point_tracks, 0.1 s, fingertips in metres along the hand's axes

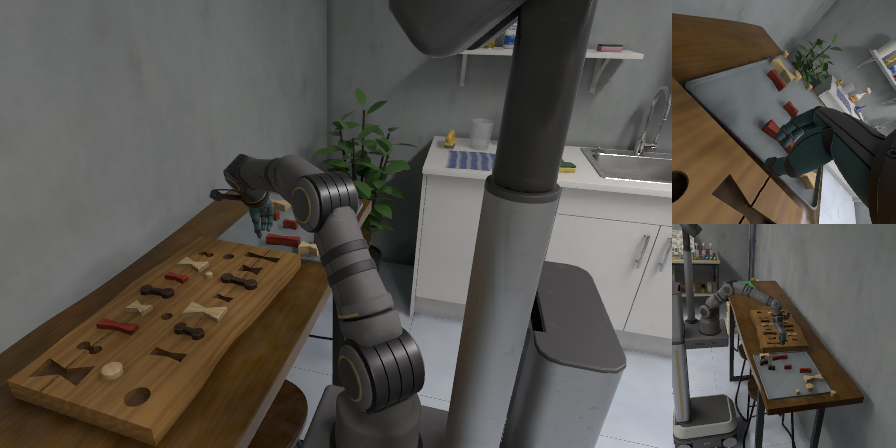R -185 15 1122, -1 90 43, 26 -41 87, 26, tips 13 20 105, 20 59 106, 6 59 105. Base. Camera 580, 1 -90 -43
0: (258.6, 184.4, 1.070)
1: (258.0, 233.1, 1.102)
2: (265.3, 225.3, 1.142)
3 thumb: (0.013, 0.020, 0.105)
4 index: (0.020, 0.059, 0.106)
5 middle: (0.006, 0.059, 0.105)
base: (0.000, 0.000, 0.000)

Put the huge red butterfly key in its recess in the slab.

0: (277.1, 182.9, 1.126)
1: (276.1, 229.2, 1.158)
2: (282.4, 221.8, 1.198)
